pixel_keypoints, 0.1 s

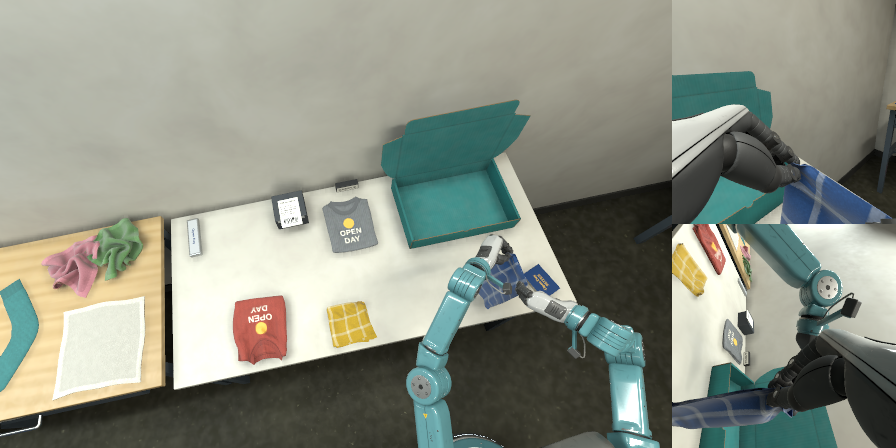R 509 179 1060, -11 -29 95, -91 -36 -21, 0, tips 15 38 126, 22 50 126, 5 49 127. L 488 81 1103, 73 17 66, -10 99 -14, 0, tips 15 -38 125, 22 -51 126, 4 -50 124. Base. Camera 1344, -5 -42 -90

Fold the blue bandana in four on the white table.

Rt501516495i499493498m500494497 L649533500669548499669534501t501490497i499508497m500501500 B500500500
